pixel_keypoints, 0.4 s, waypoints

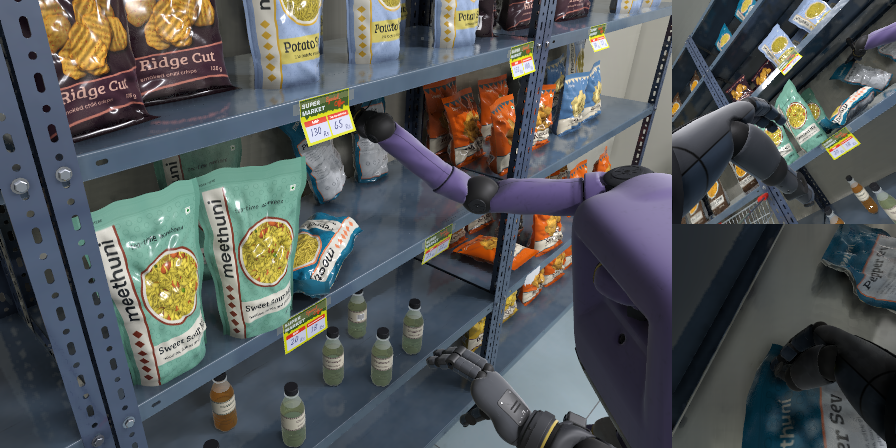R -60 -310 1346, -98 -21 -2, 5 -32 95, 0, tips 22 44 102, 26 48 110, 7 48 109. L 170 240 776, -63 22 74, 42 90 10, 83, tips 17 11 104, 26 -92 107, 7 -92 107. Camera 1547, -1 -89 -46

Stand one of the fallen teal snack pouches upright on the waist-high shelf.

R517331493470316499472315499t499517491i500476485m500483491 L689747500
